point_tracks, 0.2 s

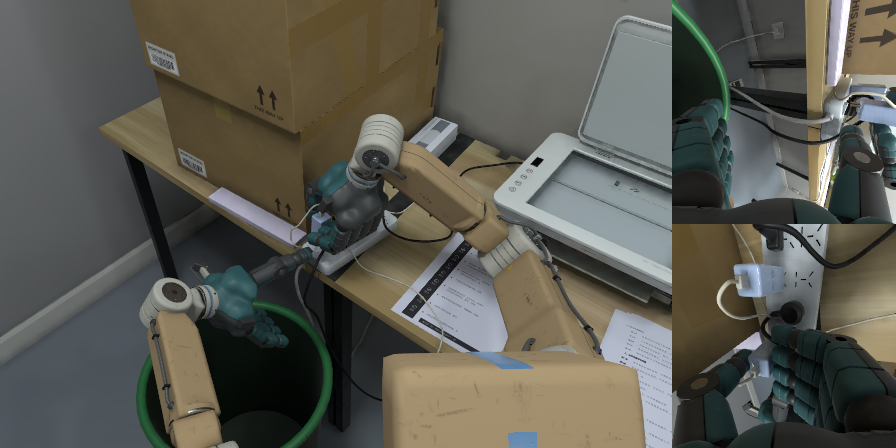R -9 13 1133, -30 54 79, 61 74 -27, 24, tips 0 -55 180, 43 -5 173, 14 -5 173, -14 -5 173, -43 -6 173. L -107 143 1168, 69 1 73, 41 -83 -37, 156, tips 0 96 181, 43 -93 183, 14 -93 183, -14 -93 183, -43 -93 183. Camera 1632, -1 -72 -69
0: (349.7, 194.6, 1.039)
1: (323.5, 221.3, 1.139)
2: (337.0, 237.7, 1.127)
3: (0.000, -0.055, 0.180)
4: (0.043, -0.005, 0.173)
5: (0.014, -0.005, 0.173)
6: (-0.014, -0.005, 0.173)
7: (-0.043, -0.006, 0.173)
10: (234.7, 297.7, 1.081)
11: (299.2, 257.8, 1.135)
12: (267.0, 325.8, 1.201)
13: (0.000, 0.096, 0.181)
14: (0.043, -0.093, 0.183)
15: (0.014, -0.093, 0.183)
16: (-0.014, -0.093, 0.183)
17: (-0.043, -0.093, 0.183)

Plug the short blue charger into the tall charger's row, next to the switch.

0: (350.3, 194.9, 1.039)
1: (325.7, 224.2, 1.137)
2: (334.5, 235.2, 1.129)
3: (0.000, -0.030, 0.178)
4: (0.043, -0.016, 0.167)
5: (0.014, -0.016, 0.167)
6: (-0.014, -0.016, 0.167)
7: (-0.043, -0.016, 0.167)
10: (235.3, 294.9, 1.079)
11: (299.9, 255.1, 1.133)
12: (267.7, 323.2, 1.199)
13: (0.000, 0.096, 0.180)
